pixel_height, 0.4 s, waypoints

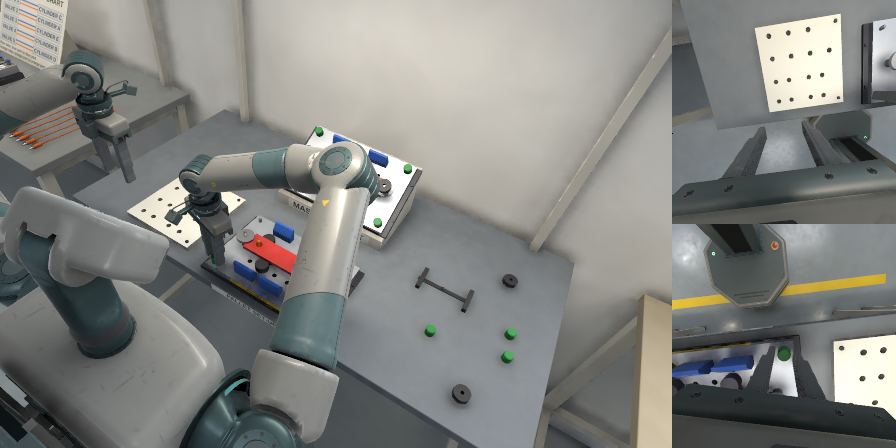R -233 817 675, 0 100 0, -69 0 72, 32. L -485 681 817, 0 100 0, 86 0 -52, 66. Base. Camera 867, 7 71 71, 100 -9 0

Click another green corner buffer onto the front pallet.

R230243097500488500500 L118170185 B500500500
